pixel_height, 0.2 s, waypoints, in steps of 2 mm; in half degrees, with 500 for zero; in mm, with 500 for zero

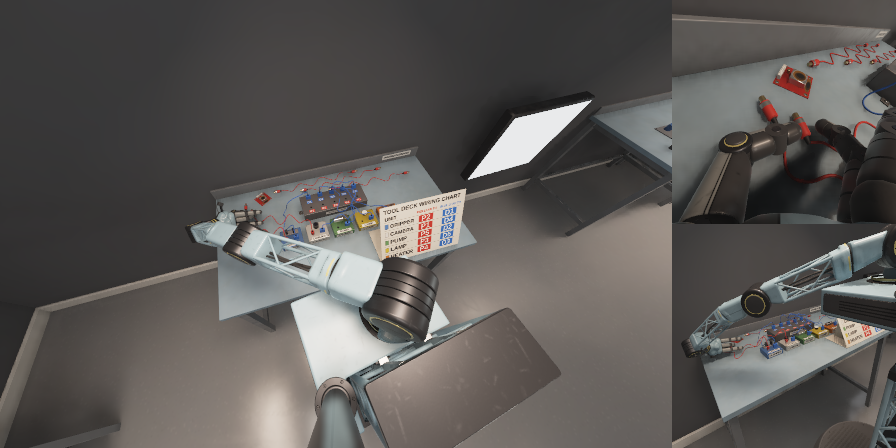R -504 1027 721, 48 48 74, 88 -24 -41, 21, tips 0 10 161, 30 125 157, 0 54 178, -30 127 155. Camera 1890, 0 85 53, 100 0 0

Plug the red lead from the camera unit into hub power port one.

R245211430500500500501t500500500i500502498m500500500r500500501
